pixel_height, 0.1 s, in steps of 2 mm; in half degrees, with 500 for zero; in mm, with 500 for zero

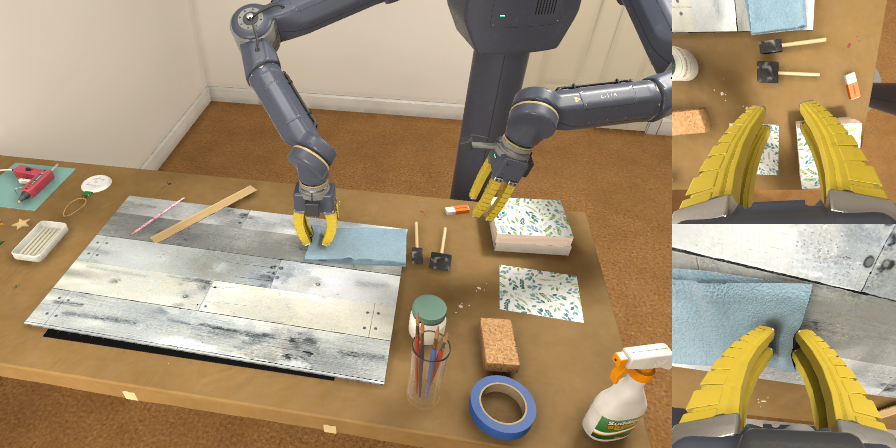R -56 851 946, 1 100 0, -99 1 11, 25. L 308 719 899, -26 97 3, 10 0 99, 42. Camera 1607, -1 65 76, 100 1 0

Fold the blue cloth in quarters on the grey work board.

R316239376501500501476 L480206444500500500499
